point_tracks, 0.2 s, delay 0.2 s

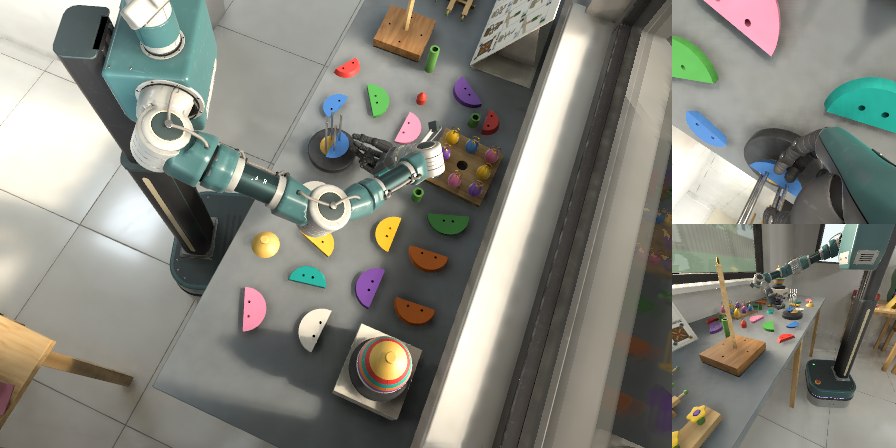R 56 -216 1356, -88 -44 17, 0 35 94, 34, tips 15 23 125, 24 72 125, 6 71 125, -10 41 63, -21 38 58. Base. Camera 2061, 4 -38 -93
0: (397.0, 160.5, 1.336)
1: (356.5, 136.0, 1.331)
2: (355.7, 146.2, 1.381)
3: (0.015, 0.023, 0.125)
4: (0.024, 0.072, 0.125)
5: (0.006, 0.071, 0.125)
6: (-0.010, 0.041, 0.063)
7: (-0.021, 0.038, 0.058)
base: (0.000, 0.000, 0.000)

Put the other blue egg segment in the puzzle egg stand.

0: (399.5, 138.5, 1.311)
1: (355.9, 115.8, 1.291)
2: (356.1, 129.3, 1.366)
3: (0.015, 0.010, 0.125)
4: (0.024, 0.084, 0.125)
5: (0.006, 0.084, 0.125)
6: (-0.010, 0.041, 0.065)
7: (-0.021, 0.039, 0.059)
